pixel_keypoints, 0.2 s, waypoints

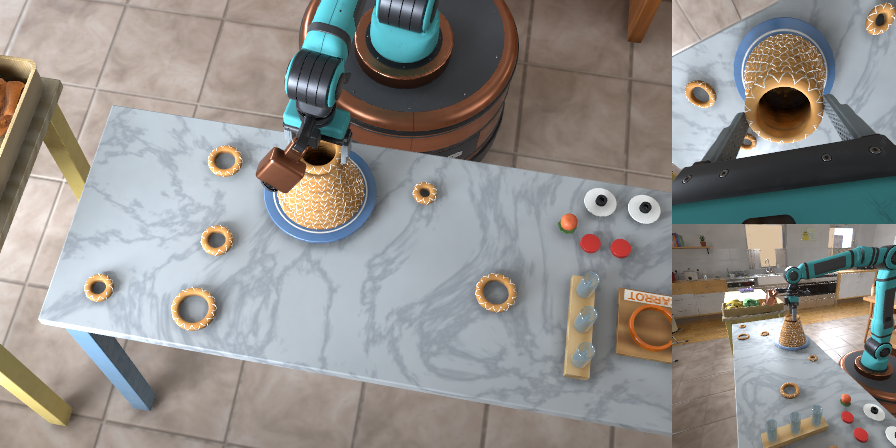R -33 -141 1667, 1 43 90, 95 29 -15, 94. Camera 1620, -1 -43 -90

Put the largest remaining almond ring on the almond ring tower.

R480337501454377501508401502
